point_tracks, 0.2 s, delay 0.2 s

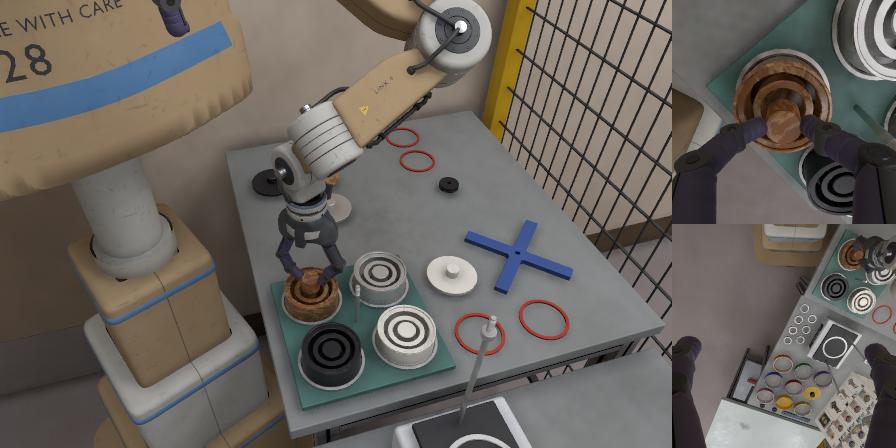R -178 -122 355, 0 73 69, 78 -44 45, 126, tips 0 -74 146, 0 74 147. L -42 85 860, 1 72 69, 95 21 -23, 24, tips 0 20 146, 0 -20 146. Base. Camera 740, -1 -72 -69
0: (-5.0, -176.2, 0.273)
1: (-43.5, 76.8, 0.322)
2: (173.0, 16.6, 0.388)
3: (0.000, -0.074, 0.146)
4: (0.000, 0.074, 0.147)
10: (306.7, 222.0, 0.776)
11: (322.3, 277.5, 0.855)
12: (297.5, 271.4, 0.865)
13: (0.000, 0.020, 0.146)
14: (0.000, -0.020, 0.146)
base: (0.000, 0.000, 0.000)

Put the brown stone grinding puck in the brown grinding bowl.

0: (-5.6, -176.1, 0.273)
1: (-43.7, 77.1, 0.322)
2: (172.9, 16.6, 0.388)
10: (306.9, 227.9, 0.786)
11: (318.2, 281.4, 0.866)
12: (301.8, 277.4, 0.872)
13: (0.000, 0.009, 0.142)
14: (0.000, -0.005, 0.141)
